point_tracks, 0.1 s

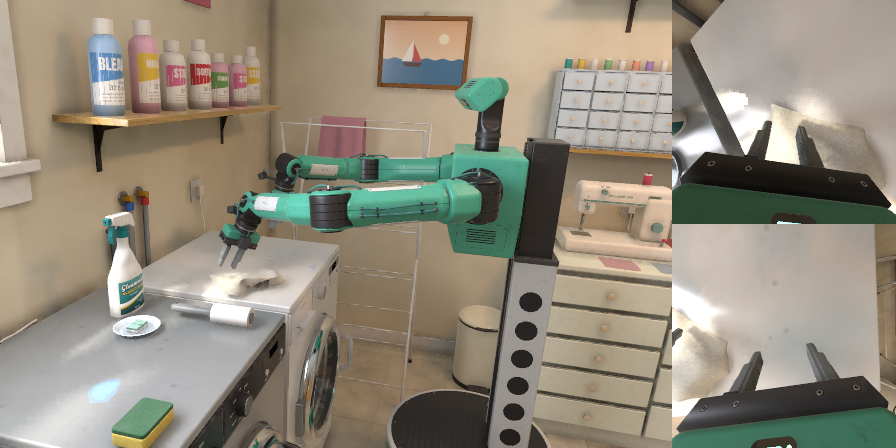R -208 -6 1740, -24 92 31, 22 -26 94, 64. L -337 121 1547, -45 86 24, 74 22 63, 36. Camera 603, 4 -96 -27
0: (282.4, 188.9, 1.703)
1: (271.2, 224.4, 1.701)
2: (279.3, 218.2, 1.780)
10: (242.4, 229.0, 1.519)
11: (234.5, 263.6, 1.565)
12: (218.5, 260.5, 1.530)

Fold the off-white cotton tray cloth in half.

0: (282.4, 188.9, 1.703)
1: (271.2, 224.4, 1.701)
2: (279.4, 218.2, 1.780)
10: (235.0, 228.2, 1.502)
11: (233.9, 262.7, 1.561)
12: (213.6, 261.8, 1.519)
